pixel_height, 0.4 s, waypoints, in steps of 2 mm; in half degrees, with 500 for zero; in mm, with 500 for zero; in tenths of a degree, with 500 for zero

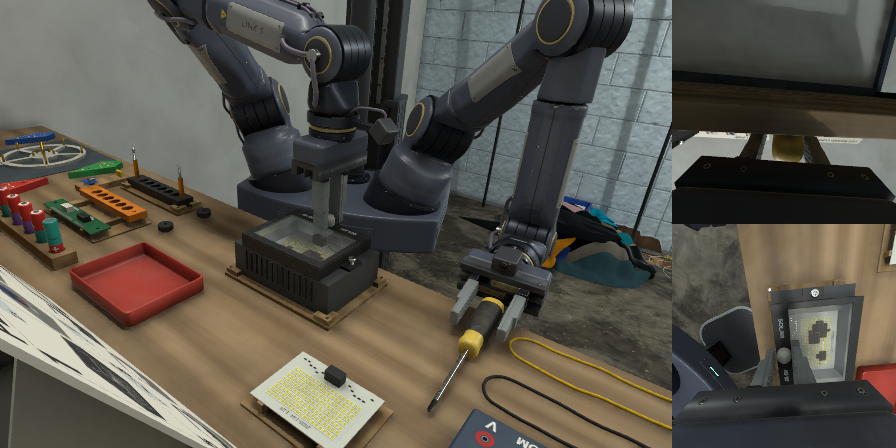R 2 275 597, 0 100 0, -62 0 -79, 25. L 192 337 445, -56 11 -82, 83 -1 -56, 46. Base. Camera 1163, 2 43 90, 100 -5 0

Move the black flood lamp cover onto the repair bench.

R327215444500500500475 L484294431 B500500500
